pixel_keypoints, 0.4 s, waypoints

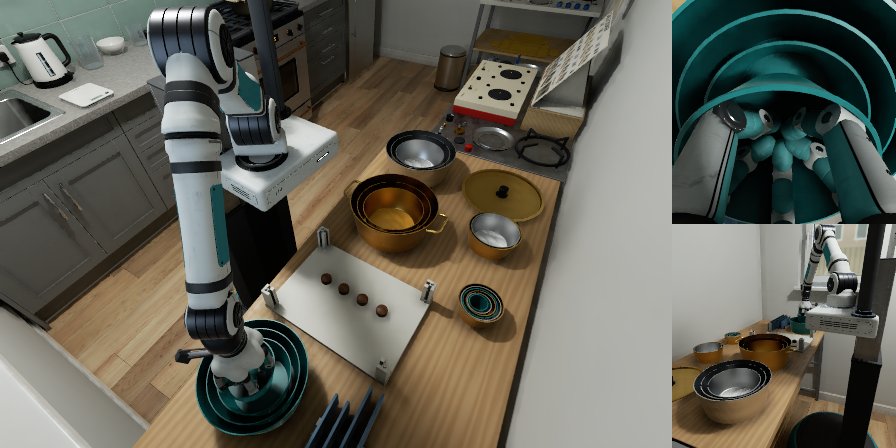R -183 315 719, 4 68 74, 73 -52 44, 6, tips 0 -18 145, 10 -5 140, 5 5 139, -6 5 139, -15 -3 142. Base. Camera 835, -3 -67 -74

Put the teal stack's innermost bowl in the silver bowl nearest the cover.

R424640471426694465447667484t500478504i512505502m498511501r501514503l490499502 B500500500
